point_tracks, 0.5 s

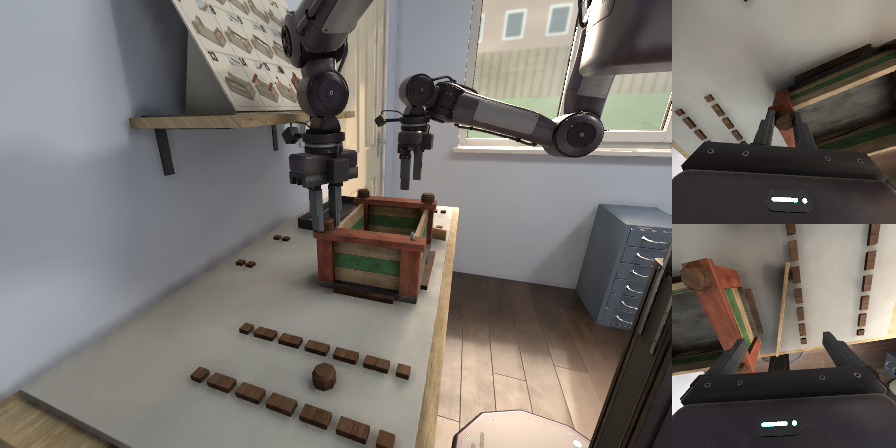R 191 -112 791, 3 94 34, 45 -32 83, 110. L -17 -5 553, 2 94 34, 77 -23 59, 26. Camera 323, -3 -94 -34
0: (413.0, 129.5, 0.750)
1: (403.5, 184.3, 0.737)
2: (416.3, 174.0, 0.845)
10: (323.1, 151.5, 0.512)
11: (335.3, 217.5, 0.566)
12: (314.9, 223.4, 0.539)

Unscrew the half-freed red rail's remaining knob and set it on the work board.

0: (412.9, 129.2, 0.750)
1: (403.2, 184.0, 0.736)
2: (416.1, 173.7, 0.845)
10: (324.2, 152.0, 0.513)
11: (326.8, 219.0, 0.563)
12: (326.3, 222.7, 0.544)
